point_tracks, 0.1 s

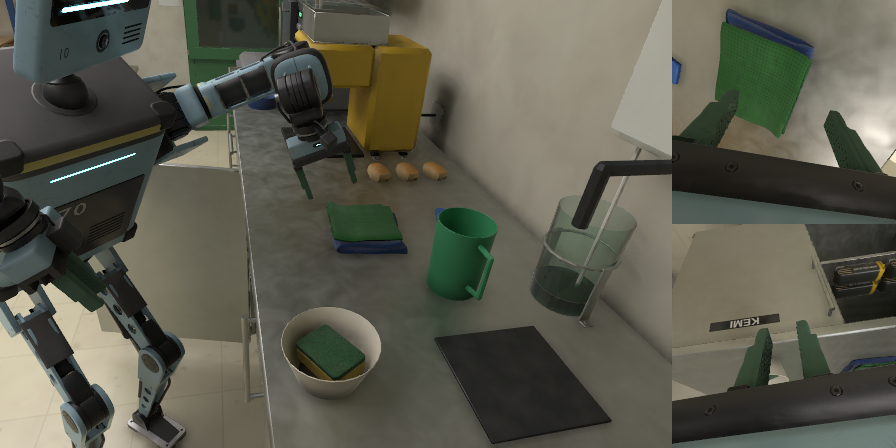R -341 98 631, 37 70 61, -33 -52 79, 26. L -11 -83 948, 28 78 56, -94 34 -1, 88. Camera 568, 8 -85 -52
0: (24.8, 234.1, 0.558)
1: (90.7, 303.3, 0.613)
2: (93.8, 282.3, 0.650)
10: (312.7, 133.0, 0.880)
11: (305.9, 192.4, 0.947)
12: (353.9, 175.0, 0.948)

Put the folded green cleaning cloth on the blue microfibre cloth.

done
